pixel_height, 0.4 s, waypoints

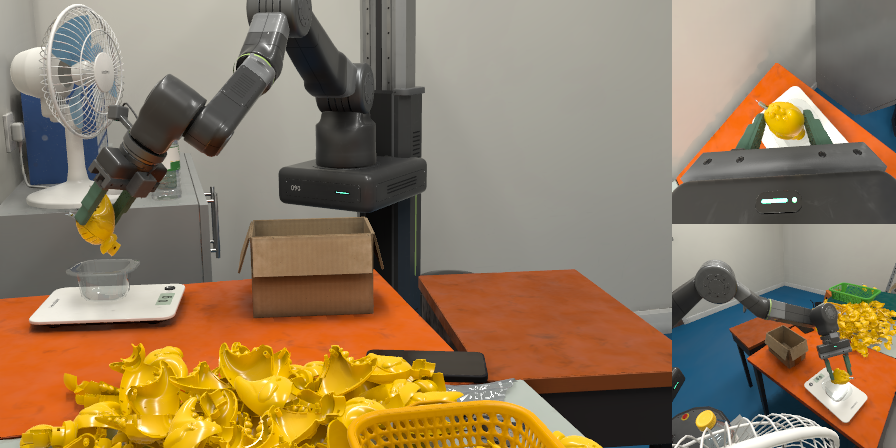R -383 270 1230, -60 79 13, 47 22 85, 55. Camera 425, 0 23 97, 100 2 0

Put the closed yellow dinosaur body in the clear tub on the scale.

R100226138500500499497
